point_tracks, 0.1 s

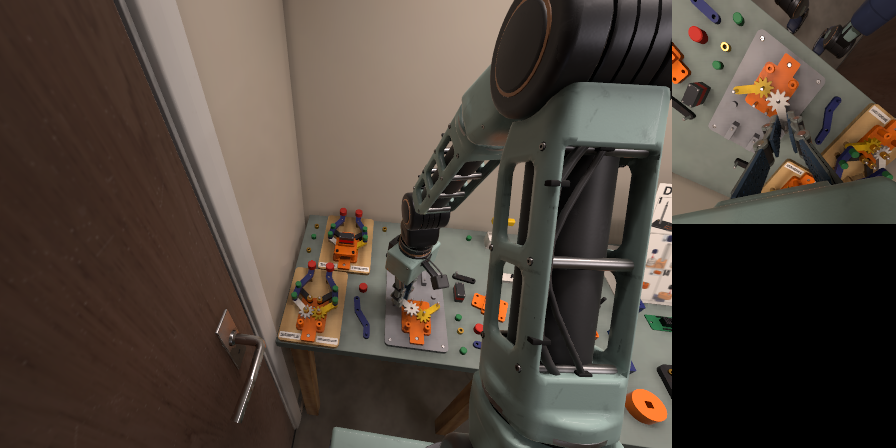R 154 169 760, 0 69 73, -74 49 -46, 13. Base. Camera 1537, 0 -69 -73
0: (408.8, 264.4, 0.673)
1: (405.0, 290.6, 0.767)
2: (395.9, 298.9, 0.752)
base: (0.000, 0.000, 0.000)

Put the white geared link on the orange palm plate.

0: (409.0, 264.5, 0.675)
1: (404.5, 291.3, 0.768)
2: (396.9, 298.2, 0.756)
